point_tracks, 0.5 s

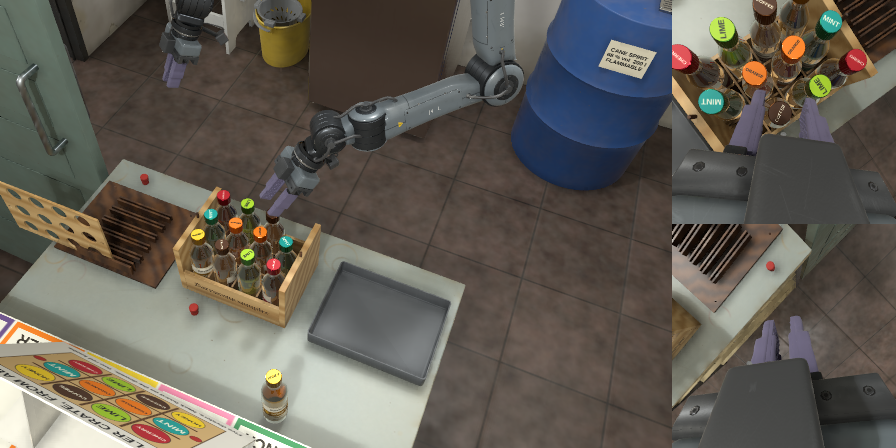R -391 -344 1489, -40 70 59, -52 -70 49, 15. L -138 -46 1344, -59 65 48, -41 -75 52, 39. Base. Camera 2134, 6 -60 -80
0: (183.4, 33.8, 1.418)
1: (173.5, 82.7, 1.480)
2: (167.7, 74.1, 1.497)
10: (302.3, 162.3, 1.286)
11: (266.0, 191.5, 1.359)
12: (275.7, 211.5, 1.329)
base: (0.000, 0.000, 0.000)

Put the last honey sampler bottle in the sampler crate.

10: (302.0, 151.6, 1.263)
11: (265.0, 182.8, 1.334)
12: (275.8, 202.7, 1.304)
